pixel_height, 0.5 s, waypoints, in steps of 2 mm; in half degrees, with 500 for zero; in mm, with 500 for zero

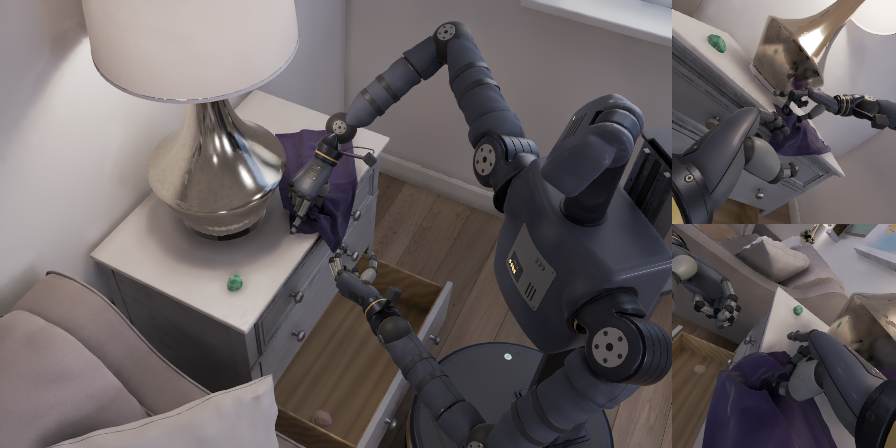R -53 1249 1125, -12 98 -13, -60 -17 -78, 45, tips 14 28 124, 24 121 117, 4 56 126, -10 40 66, -22 39 59. L 58 1258 1021, 13 3 99, 99 7 -14, 44, tips 15 -17 124, 24 -77 125, 6 -76 125, -10 -41 66, -22 -39 60. Camera 2007, 1 75 66, 100 -1 0

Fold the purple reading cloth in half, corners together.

R309216377500500500513t499491501i501510493m500500500r500500500l500500500 L356251374500500500501t500501500m500500500r500501500l500500500
